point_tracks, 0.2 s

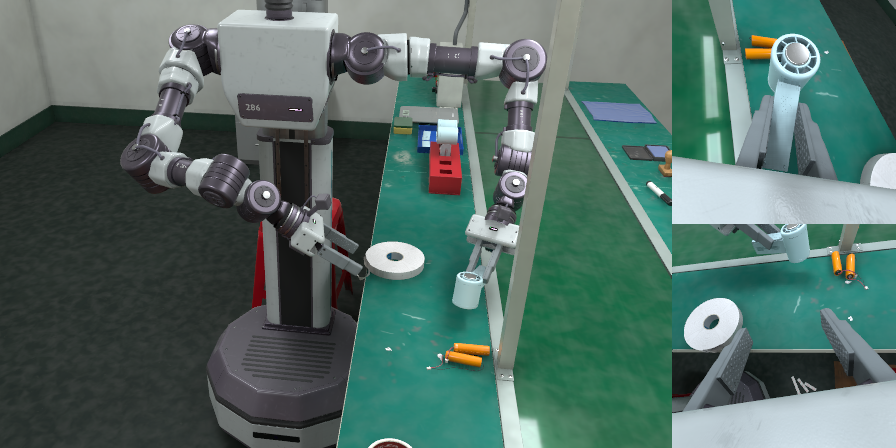R 37 69 1295, 82 49 28, 5 43 -90, 83. L 290 116 1325, -43 82 -37, -87 -26 43, 25. Camera 1562, 1 -88 -48
0: (303.5, 227.9, 1.262)
1: (351.2, 245.4, 1.342)
2: (355.1, 269.4, 1.249)
10: (494.1, 231.0, 1.370)
11: (464.4, 275.7, 1.334)
12: (485.1, 282.0, 1.315)

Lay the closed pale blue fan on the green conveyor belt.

0: (303.4, 227.9, 1.262)
1: (351.1, 245.4, 1.342)
2: (355.0, 269.4, 1.249)
10: (502.5, 230.2, 1.371)
11: (486.8, 279.1, 1.323)
12: (496.6, 281.1, 1.317)
